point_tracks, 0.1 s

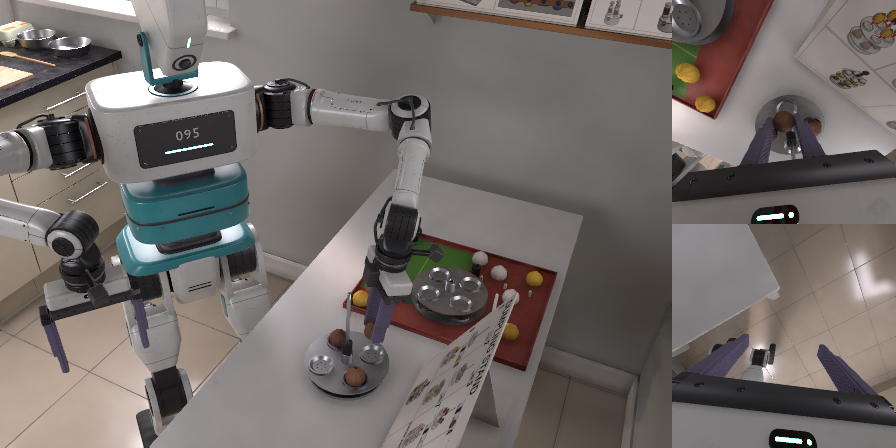R -417 230 1107, -2 83 56, -89 24 -38, 128. L 78 213 1251, -15 83 53, 27 55 -79, 39. Base. Camera 1758, 2 -83 -56
0: (90.6, 300.2, 1.040)
1: (145.7, 337.7, 1.135)
2: (60.8, 363.7, 1.079)
10: (384.7, 281.3, 1.187)
11: (377.9, 337.3, 1.228)
12: (368.7, 317.6, 1.274)
base: (0.000, 0.000, 0.000)

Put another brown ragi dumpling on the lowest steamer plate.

0: (90.6, 300.2, 1.039)
1: (145.8, 337.6, 1.135)
2: (60.8, 363.7, 1.079)
10: (381.8, 292.7, 1.196)
11: (375.5, 348.1, 1.236)
12: (366.4, 328.7, 1.281)
